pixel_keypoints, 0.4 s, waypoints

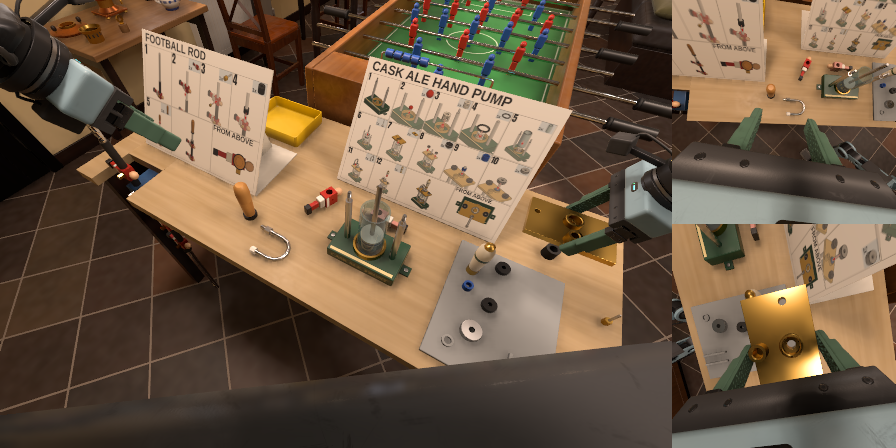R 403 6 505, -29 41 86, 50 -71 50, 84. L -250 -130 411, 32 20 93, 77 51 -37, 60. Base. Camera 582, 0 -59 -81

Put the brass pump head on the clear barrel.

R745410381661510406672448407 L215273500 B500500500
